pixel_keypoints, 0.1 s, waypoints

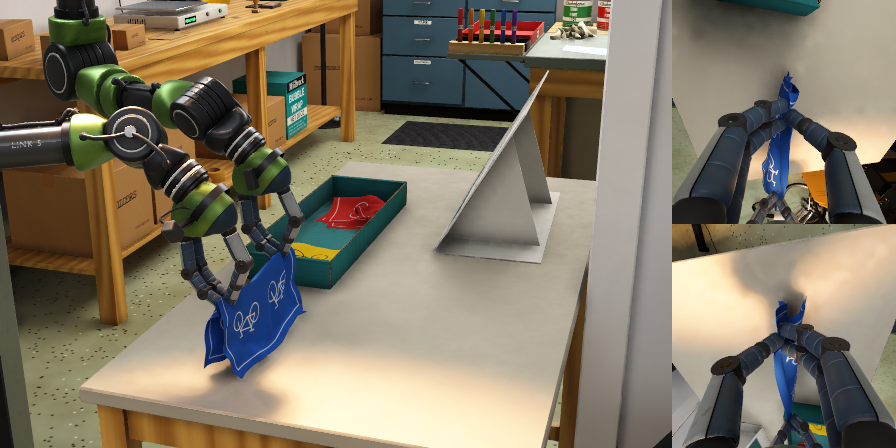R -151 93 1258, 20 94 27, -92 8 38, 0, tips 0 -10 145, 12 4 146, -12 2 147. L -89 34 1424, 19 94 27, 92 -8 -38, 0, tips 0 9 145, 12 -4 146, -12 -3 147. Base. Camera 621, -1 -94 -34

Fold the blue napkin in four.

R399442478421573481408573481t500507497i500495498m500494497 L453390481472505483460505483t500494498i500505498m500506497 B500500500
